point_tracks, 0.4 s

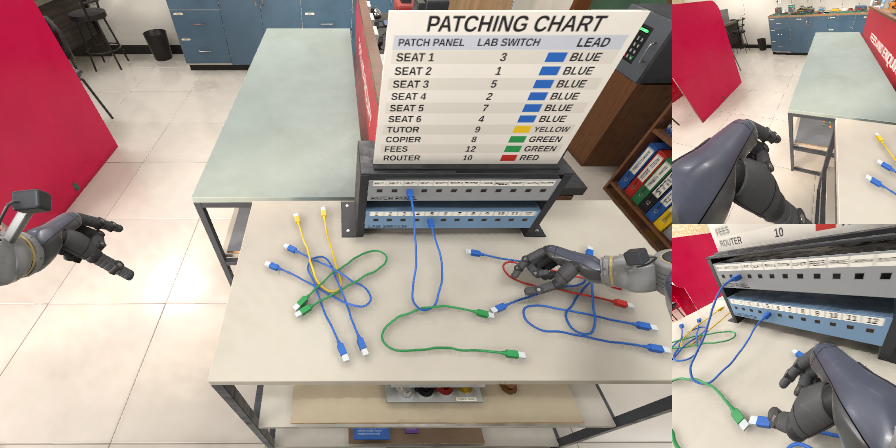R 407 124 699, -69 61 40, -24 -71 66, 15, tips 15 26 124, 15 68 126, 6 44 75, -10 40 66, -22 39 60. L -368 43 551, 45 37 81, 53 62 -58, 72, tips 15 12 123, 15 -106 124, 6 -44 74, -10 -40 66, -21 -39 60. Base. Head 0 47. Camera 1494, 0 -68 -73
0: (577.8, 248.5, 0.650)
1: (528.2, 287.2, 0.687)
2: (518.1, 273.8, 0.710)
3: (0.015, 0.026, 0.124)
4: (0.015, 0.068, 0.126)
5: (0.006, 0.044, 0.075)
6: (-0.010, 0.040, 0.066)
7: (-0.022, 0.039, 0.060)
10: (35.0, 221.9, 0.454)
11: (123.8, 266.9, 0.525)
12: (115.8, 231.0, 0.578)
13: (0.015, 0.012, 0.123)
14: (0.015, -0.106, 0.124)
15: (0.006, -0.044, 0.074)
16: (-0.010, -0.040, 0.066)
17: (-0.021, -0.039, 0.060)
base: (0.000, 0.000, 0.000)
head: (-0.001, 0.820)

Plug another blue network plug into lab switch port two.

0: (571.7, 258.8, 0.674)
1: (526.4, 298.1, 0.706)
2: (515.6, 285.1, 0.729)
4: (0.015, 0.068, 0.125)
5: (0.006, 0.044, 0.074)
7: (-0.021, 0.039, 0.060)
10: (34.8, 222.0, 0.454)
11: (123.7, 267.0, 0.525)
12: (115.8, 231.0, 0.578)
16: (-0.010, -0.040, 0.067)
head: (-0.004, 0.819)
